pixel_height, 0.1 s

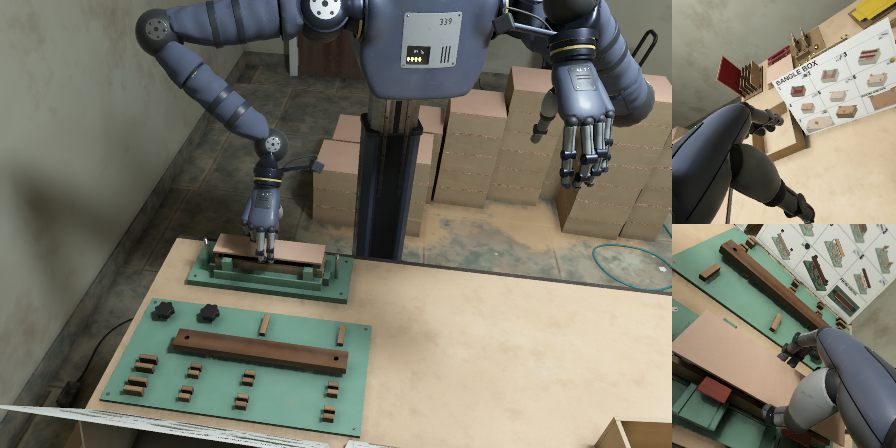R -117 819 880, -1 100 -1, -13 -1 -99, 53, tips 16 13 124, 24 80 125, 7 81 125, -10 42 56, -22 42 51. L 338 439 683, 0 100 0, -14 0 99, 96, tips 15 12 123, 21 -106 124, 4 -106 125, -13 -107 122, -28 -104 102. Base. Camera 902, 2 65 76, 100 -3 0

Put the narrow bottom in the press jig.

R270246082500500500485t501518498i499491499m500491498r499500501l501500500 L552156463 B500500500
